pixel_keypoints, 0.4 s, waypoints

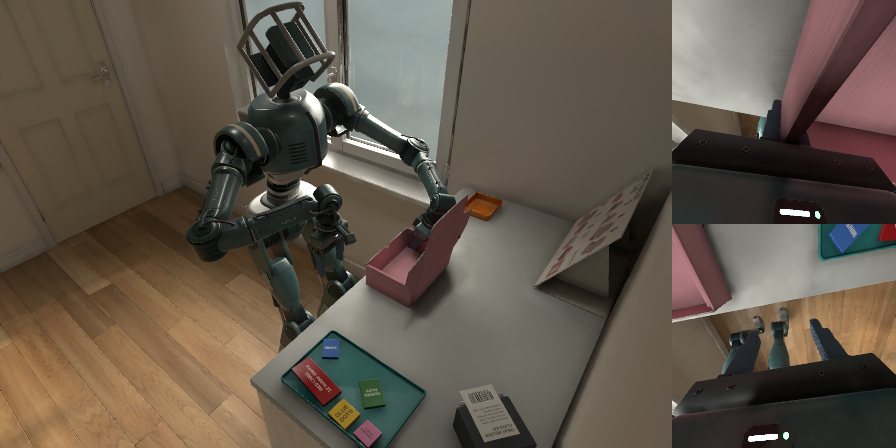R -14 109 1163, 4 82 58, -61 48 -63, 70. L 267 71 1410, -25 62 74, -64 47 -61, 9. Base. Camera 920, -4 -81 -59

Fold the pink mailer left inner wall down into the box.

R492506500504545500484571500 L594499502577533504579529500 B521469499
